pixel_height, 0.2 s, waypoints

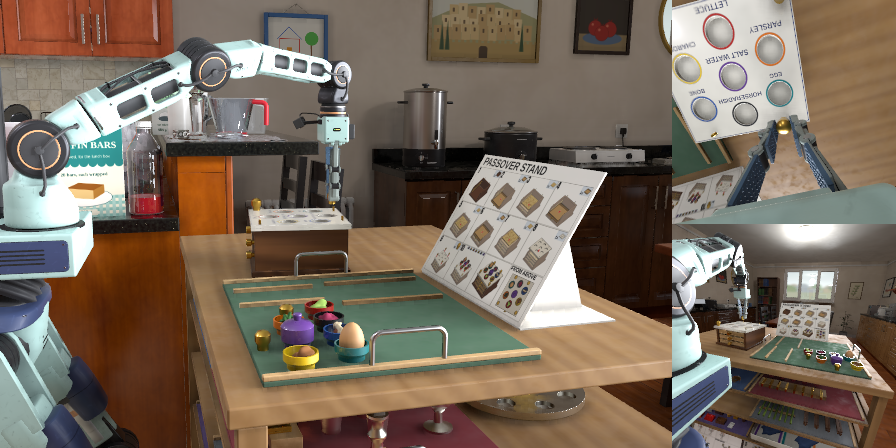R -8 212 1666, 0 100 0, -21 0 98, 23. Base. Camera 376, 0 17 98, 100 -1 0

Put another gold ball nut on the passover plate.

R333195154500500500477 B500500500
